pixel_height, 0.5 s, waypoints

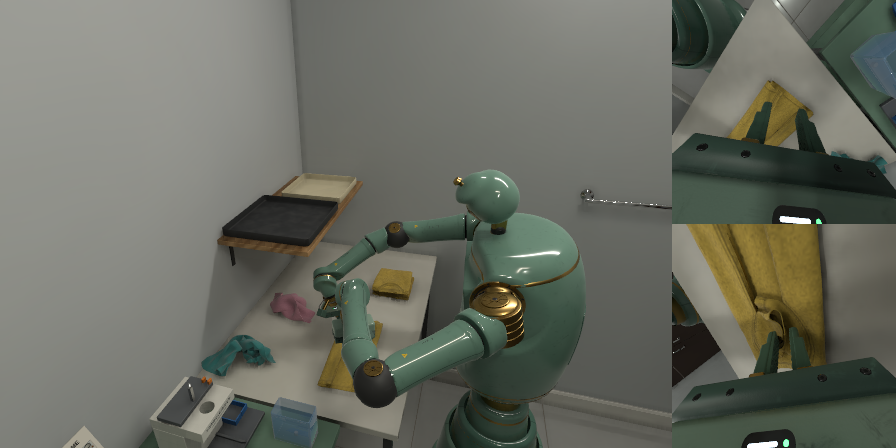R 17 969 1165, 39 91 -12, -87 41 28, 16. L 24 849 904, 1 100 0, -98 1 -21, 34. Base. Camera 1010, -1 43 90, 100 3 0

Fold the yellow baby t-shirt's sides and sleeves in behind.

R346323056504500511500 L353354161 B500500500
